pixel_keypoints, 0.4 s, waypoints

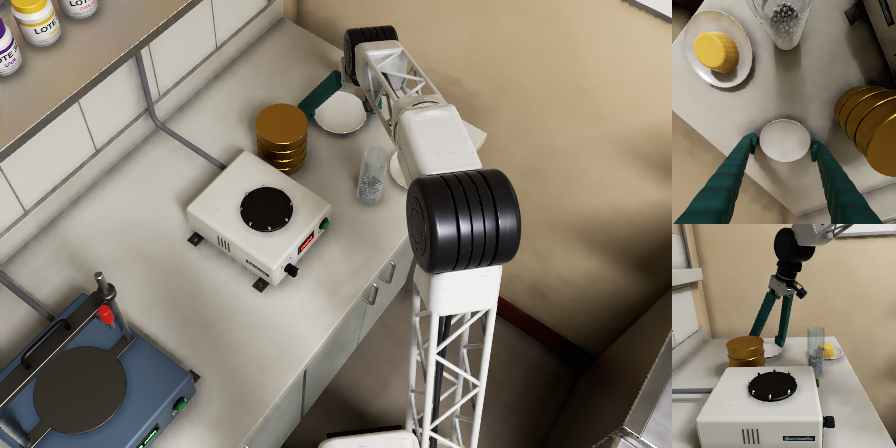R 10 -283 1744, -14 9 99, -98 13 -15, 141. Camera 2250, 6 -52 -85

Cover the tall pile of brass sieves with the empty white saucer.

R510305500528321499478329501
